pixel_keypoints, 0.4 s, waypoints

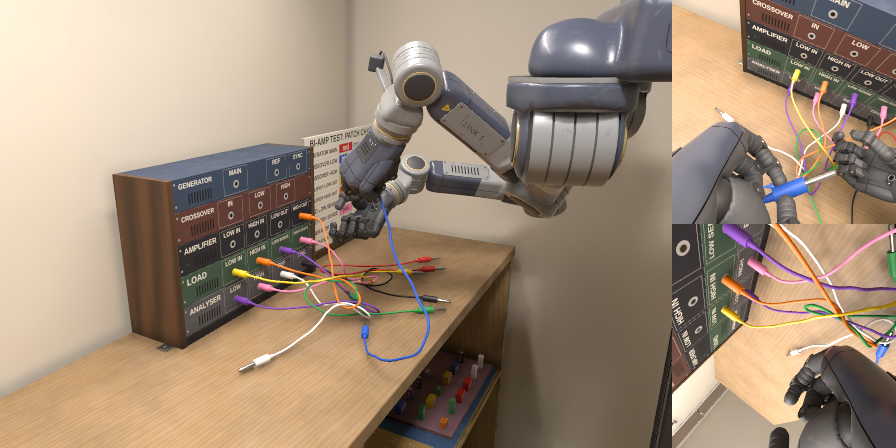R -5 -15 1040, -63 -5 -77, -27 95 16, 12, tips 17 28 107, 17 66 108, 7 44 74, -10 41 66, -21 39 59. L 67 -57 905, 31 49 81, 89 -46 -6, 2, tips 18 -34 106, 18 -57 107, 7 -45 63, -10 -43 56, -22 -42 51. Base. Camera 1311, -1 -96 -28

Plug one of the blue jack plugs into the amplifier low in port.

R533492500499473499493500500t500500499i500500500m500500500r500500500l500500500 L477366514502418522494427519t502484491i503514491m500501501r500500500l501501500
